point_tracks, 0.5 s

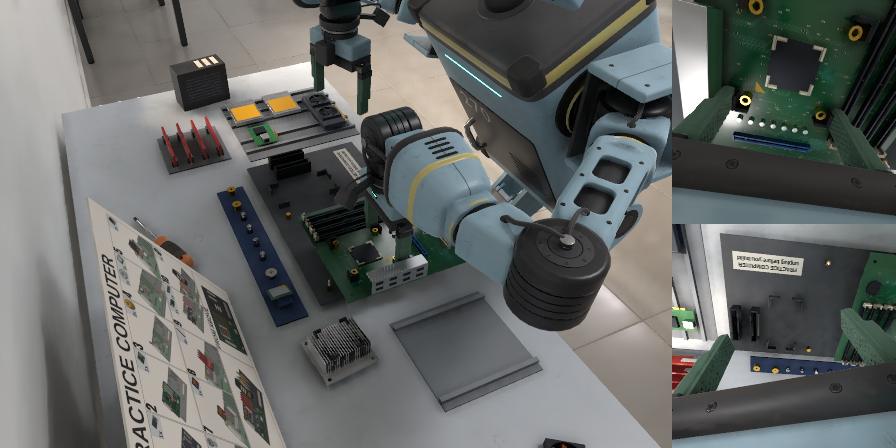R 8 -241 1063, 1 75 66, 67 48 -56, 110. L 84 27 953, 2 75 67, -40 -61 69, 97. Base. Camera 732, -2 -75 -66
0: (338.6, 32.4, 0.983)
1: (316.5, 82.6, 1.099)
2: (363.4, 107.3, 1.026)
10: (387.9, 182.5, 0.873)
11: (369.6, 218.3, 0.993)
12: (401.6, 261.7, 0.912)
base: (0.000, 0.000, 0.000)

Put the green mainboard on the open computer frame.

0: (343.8, 43.9, 1.019)
1: (320.2, 92.4, 1.132)
2: (370.0, 114.5, 1.065)
10: (365.3, 166.0, 0.911)
11: (351.3, 204.2, 1.027)
12: (377.3, 240.4, 0.955)
